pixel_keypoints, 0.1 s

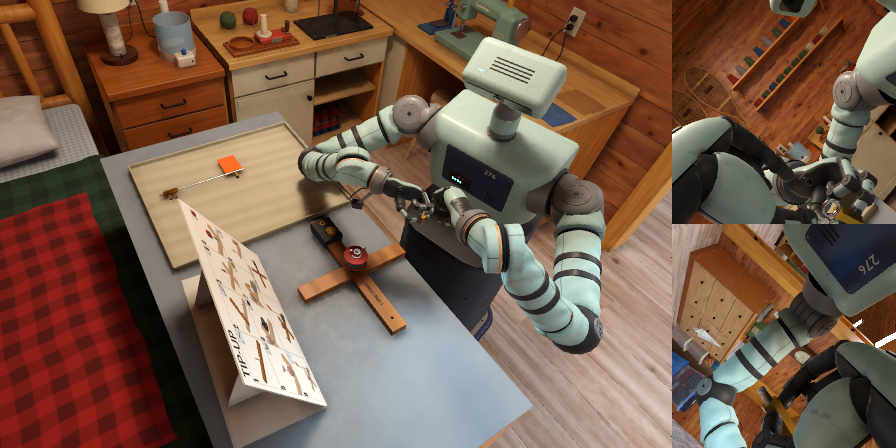R 189 -9 958, 35 77 -53, 93 -23 29, 2, tips 18 28 91, 16 48 92, 5 38 52. L 204 -29 883, -26 16 95, 26 96 -9, 16, tips 13 -19 104, 13 -60 105, 5 -36 63. Base. Camera 913, 7 -67 -74

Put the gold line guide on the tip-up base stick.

R562430502583491503589488501t501511494i501491495m500500500 L633453503602485502598463502t500500500i500501500m500501500 B500499500
